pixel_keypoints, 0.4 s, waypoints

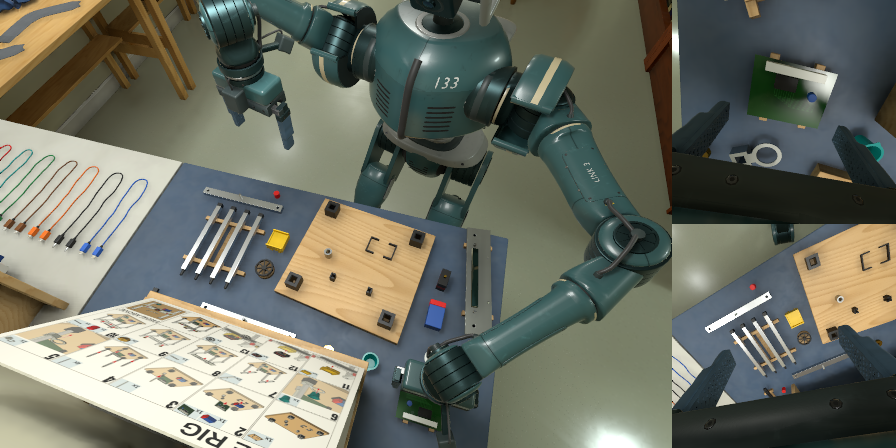R -137 -176 675, 6 51 86, 83 45 -33, 110. L 173 314 677, 6 52 85, -96 -22 20, 110. Base. Camera 805, -6 -51 -86

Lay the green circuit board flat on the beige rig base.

R409275500 L597738551 B500500500
